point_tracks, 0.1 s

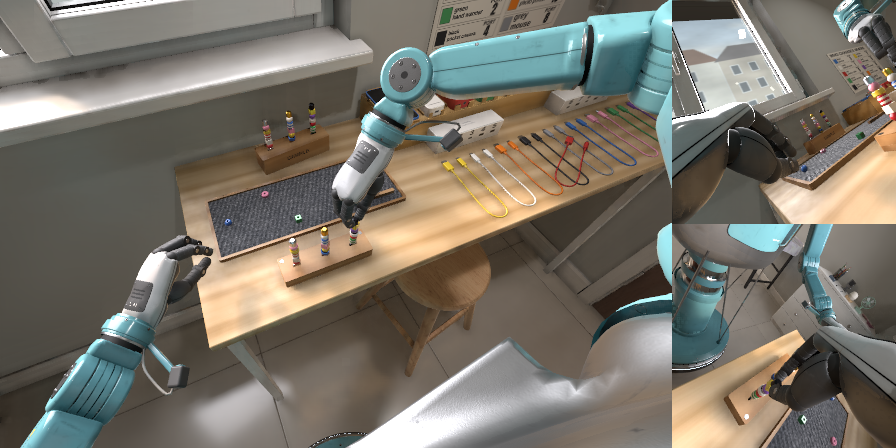R 31 -9 537, -1 61 80, -72 54 -43, 0, tips 14 36 124, 16 57 125, 7 44 63. L -223 57 544, 32 -24 92, 0 97 26, 2, tips 15 -38 124, 21 -55 125, 4 -56 125. Base. Camera 525, 0 -60 -80
0: (359.2, 163.3, 0.441)
1: (358.1, 214.3, 0.541)
2: (349.7, 220.8, 0.532)
3: (0.014, 0.036, 0.124)
4: (0.016, 0.057, 0.125)
5: (0.007, 0.044, 0.063)
10: (141.1, 286.9, 0.434)
11: (203.5, 262.9, 0.547)
12: (202.1, 250.4, 0.541)
13: (0.015, -0.038, 0.124)
14: (0.021, -0.055, 0.125)
15: (0.004, -0.056, 0.125)
base: (0.000, 0.000, 0.000)

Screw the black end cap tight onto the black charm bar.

0: (359.2, 163.4, 0.441)
1: (358.1, 214.4, 0.541)
2: (349.7, 220.8, 0.532)
3: (0.016, 0.045, 0.121)
4: (0.017, 0.048, 0.122)
5: (0.007, 0.045, 0.063)
10: (141.1, 286.9, 0.434)
11: (203.5, 262.8, 0.547)
12: (202.1, 250.4, 0.541)
14: (0.021, -0.056, 0.125)
